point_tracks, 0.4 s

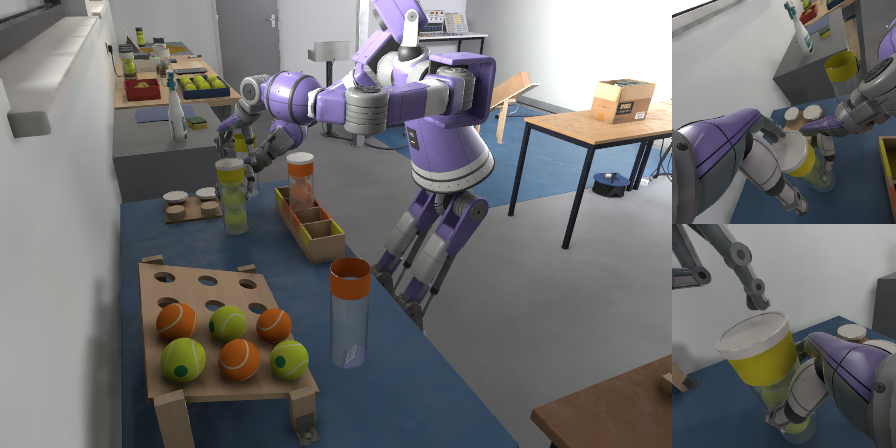R -300 -86 1359, -10 92 -37, -99 -6 12, 67, tips 15 6 124, 24 88 125, 7 88 126, -10 43 56. L -270 -186 1280, -1 89 46, 85 25 -47, 92, tips 15 7 124, 24 -100 125, 6 -101 125, -10 -40 66. Base. Camera 668, 0 -89 -46
0: (239.8, 158.0, 1.403)
1: (247.1, 194.4, 1.354)
2: (218.3, 193.0, 1.364)
3: (0.015, 0.006, 0.124)
4: (0.024, 0.088, 0.125)
5: (0.007, 0.088, 0.126)
6: (-0.010, 0.043, 0.056)
10: (233.3, 112.1, 1.224)
11: (252.8, 159.4, 1.253)
12: (222.2, 151.8, 1.306)
13: (0.015, 0.007, 0.124)
14: (0.024, -0.100, 0.125)
15: (0.006, -0.101, 0.125)
16: (-0.010, -0.040, 0.066)
base: (0.000, 0.000, 0.000)

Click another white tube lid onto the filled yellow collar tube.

0: (239.8, 158.5, 1.404)
1: (244.7, 194.8, 1.356)
2: (221.0, 193.7, 1.365)
3: (0.017, 0.033, 0.121)
4: (0.022, 0.075, 0.124)
5: (0.006, 0.074, 0.124)
6: (-0.010, 0.042, 0.056)
10: (240.2, 122.8, 1.227)
11: (259.6, 169.6, 1.256)
12: (229.0, 161.8, 1.309)
15: (0.006, -0.100, 0.125)
